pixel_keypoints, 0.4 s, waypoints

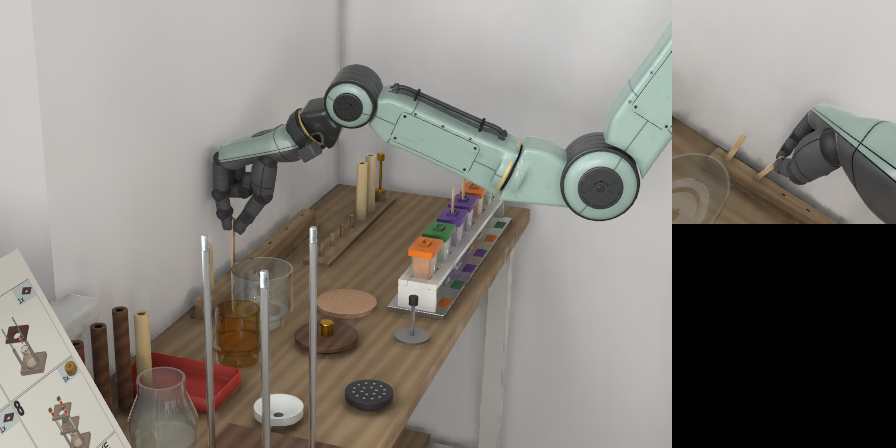R -145 -5 1611, -22 88 42, -91 -34 24, 0, tips 20 48 148, 22 64 150, 8 54 76, -14 52 67. Base. Camera 681, 1 -94 -35

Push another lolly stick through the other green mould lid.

R415355495t502513496i502487495m500500500r500500500 B500500500
